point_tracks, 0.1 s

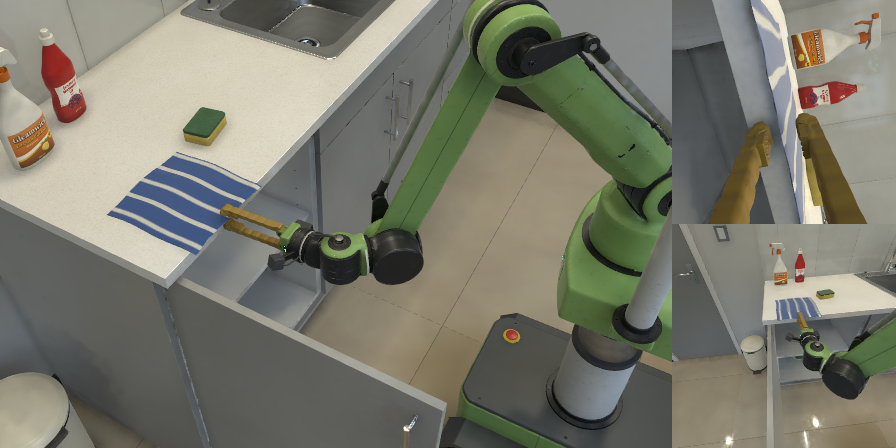R -212 -11 1425, -86 -30 40, -7 -72 -69, 22. Camera 1925, -1 -70 -72
0: (279.3, 235.6, 1.377)
1: (231.7, 224.8, 1.440)
2: (228.0, 209.7, 1.411)

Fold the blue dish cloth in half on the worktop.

0: (279.8, 235.1, 1.375)
1: (231.2, 220.5, 1.431)
2: (229.4, 213.1, 1.417)
